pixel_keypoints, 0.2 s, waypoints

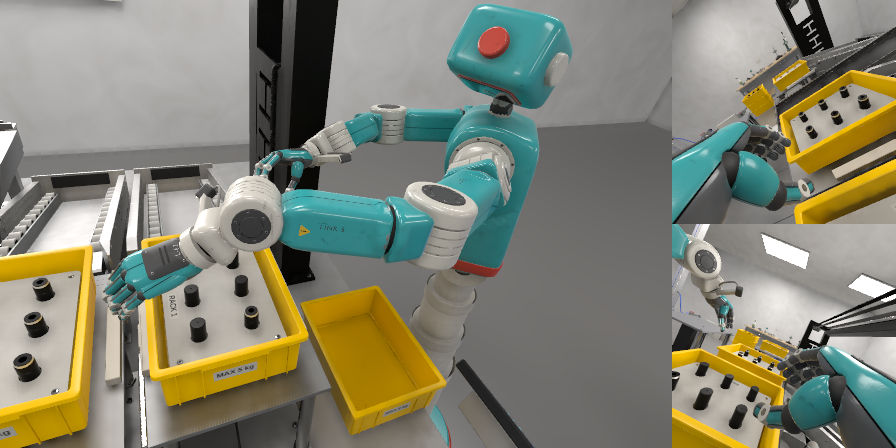R -100 -58 641, -36 90 -24, -71 -43 -56, 36, tips 10 8 82, 14 54 83, 3 54 83, -8 54 80, -18 55 73. L -213 73 430, -46 60 65, 77 -8 63, 35, tips 10 -9 82, 14 -53 83, 2 -53 83, -8 -53 80, -18 -55 72. Camera 700, 12 -82 -56

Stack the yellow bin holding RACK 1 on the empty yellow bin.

R464372519449473517425451522i500499500m500501500r500500500l500500500 L328527534332611524284625532t500500500i501499501l500500500
